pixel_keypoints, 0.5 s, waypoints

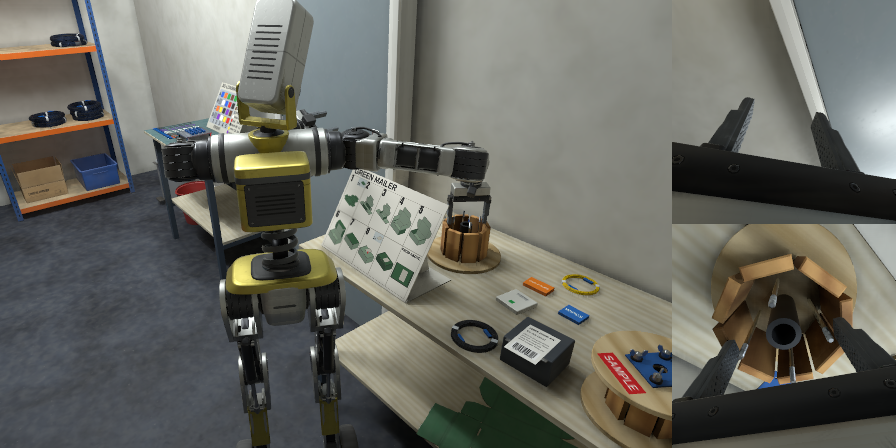R 420 -14 1519, 2 89 46, -100 2 2, 100. L -24 -340 1579, 78 -30 55, -53 -79 31, 62. Base. Camera 1620, -2 -89 -46

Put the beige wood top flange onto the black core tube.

R634431494 L463357500 B500500500
